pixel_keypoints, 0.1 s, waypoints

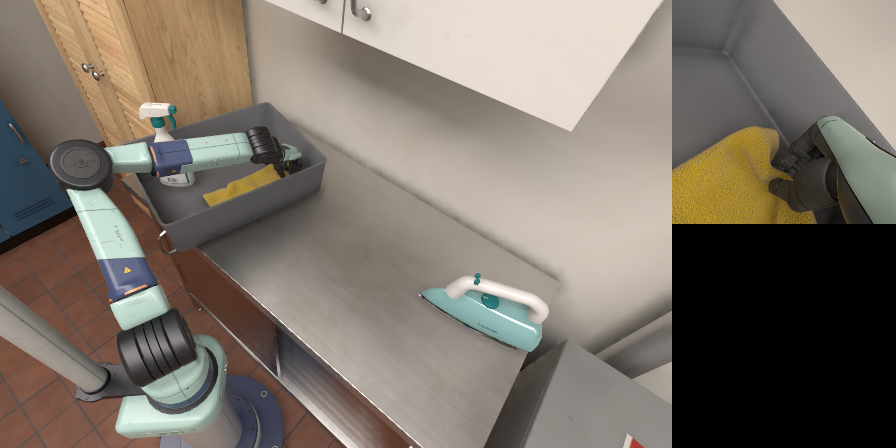R -165 -167 1141, -4 59 81, 44 -72 54, 3, tips 15 35 125, 19 53 126, 3 52 126, -13 47 121, -27 49 109. Camera 807, 8 -65 -76

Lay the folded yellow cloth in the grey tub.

R446379504447424504449421500t503532485i500480491m501490495r500501500l500501500
